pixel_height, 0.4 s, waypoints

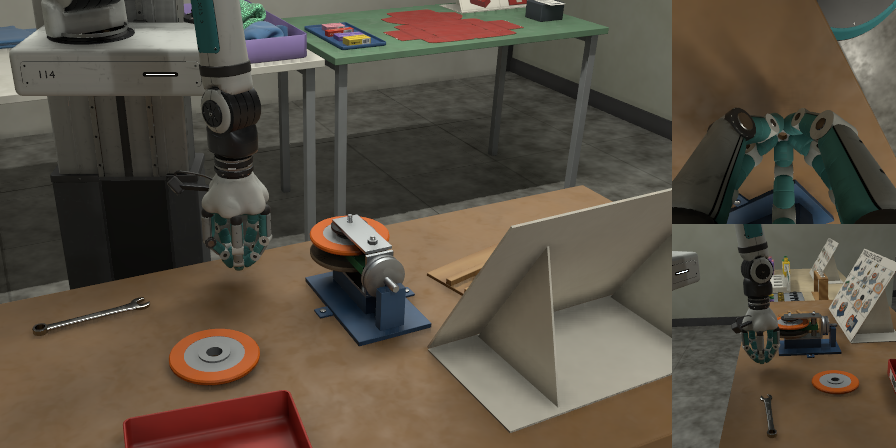R -154 623 1124, 0 100 -1, 91 1 42, 10, tips 0 -13 147, 11 -4 146, 7 10 146, -8 11 146, -13 -4 147. Camera 664, 0 45 89, 100 -1 0

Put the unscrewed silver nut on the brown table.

R238257039500500499490t501507496i489504494m494490493r506494496l508502496
